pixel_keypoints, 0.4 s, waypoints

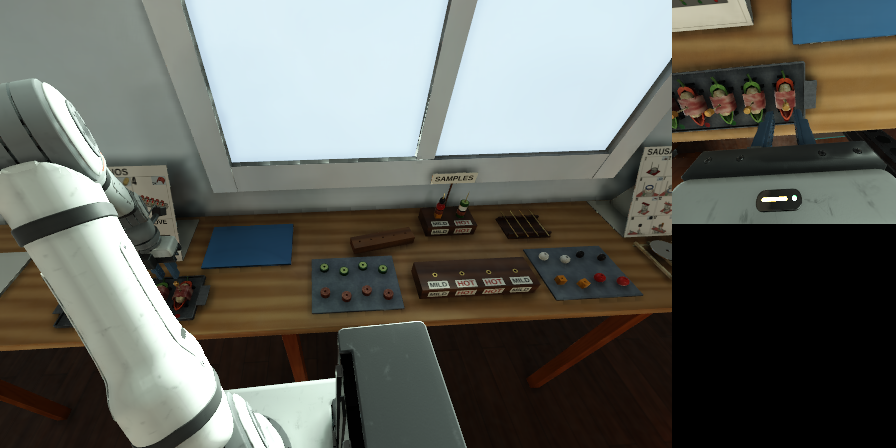R -440 130 771, 0 70 71, 100 -5 5, 27. Base. Head -96 45. Camera 1573, 0 -71 -71

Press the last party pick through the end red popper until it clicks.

R277509444286559449318557451 B500500500
